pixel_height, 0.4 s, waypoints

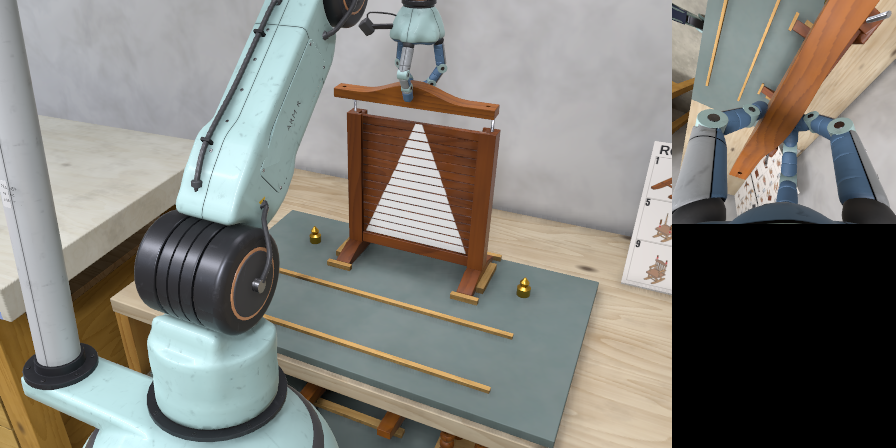R 133 369 1120, -2 100 -2, 46 3 89, 22, tips 0 -28 146, 6 13 140, -6 13 140. Base. Camera 787, -1 50 87, 100 3 0

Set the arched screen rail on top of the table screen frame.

R416088417500500500485t500533482i482480483m518481483
